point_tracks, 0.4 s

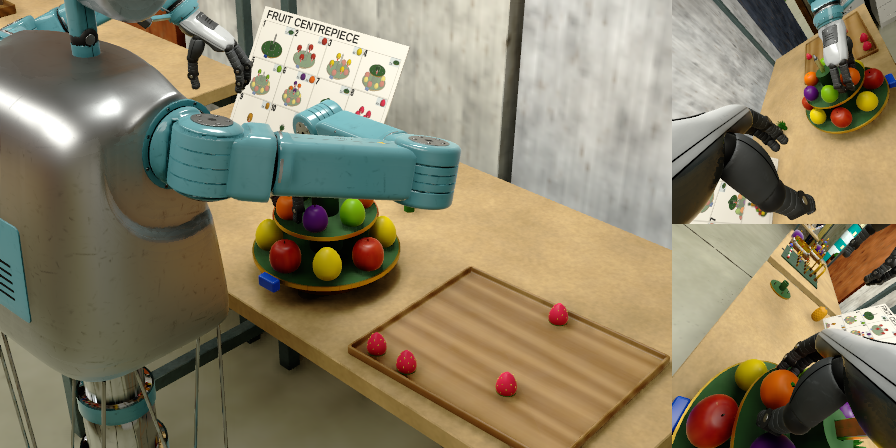R -84 -30 1815, 2 86 50, -48 -43 76, 53, tips 15 12 124, 22 80 125, 4 81 125. L -223 -264 1946, 2 86 51, -98 -8 18, 70, tips 15 -4 125, 21 -89 125, 4 -90 126. Base. Camera 1897, -2 -86 -51
0: (284.0, 144.5, 1.755)
1: (296.6, 214.8, 1.788)
2: (278.1, 197.3, 1.843)
3: (0.015, 0.012, 0.124)
4: (0.022, 0.080, 0.125)
5: (0.004, 0.081, 0.125)
10: (211.5, 21.8, 1.885)
11: (193.9, 81.6, 1.954)
12: (239.9, 84.3, 1.937)
13: (0.015, -0.004, 0.125)
14: (0.021, -0.089, 0.125)
15: (0.004, -0.090, 0.126)
base: (0.000, 0.000, 0.000)

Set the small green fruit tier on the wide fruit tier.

0: (283.8, 139.9, 1.752)
1: (296.8, 210.8, 1.783)
2: (277.5, 192.7, 1.841)
3: (0.015, 0.011, 0.124)
4: (0.021, 0.082, 0.125)
5: (0.004, 0.082, 0.125)
10: (209.5, 23.3, 1.890)
11: (192.7, 83.0, 1.957)
12: (236.1, 85.4, 1.944)
13: (0.015, -0.009, 0.125)
14: (0.021, -0.084, 0.125)
15: (0.004, -0.085, 0.126)
